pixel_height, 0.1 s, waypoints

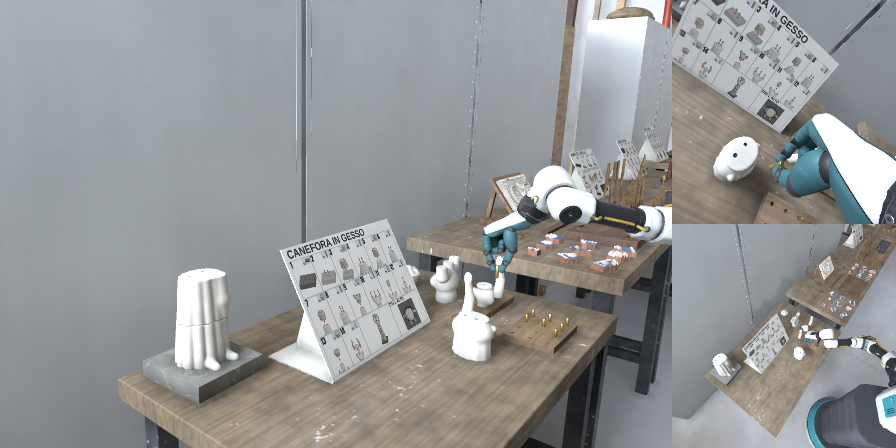R 375 371 1198, 0 100 0, -77 0 64, 0, tips 15 36 124, 17 54 125, 6 45 63, -10 42 56, -22 42 51. Base. Camera 585, 0 22 97, 100 -1 0

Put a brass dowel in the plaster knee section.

R497265215500500500501t501508497i501490496m500499501r500500500l501499501 B514494527
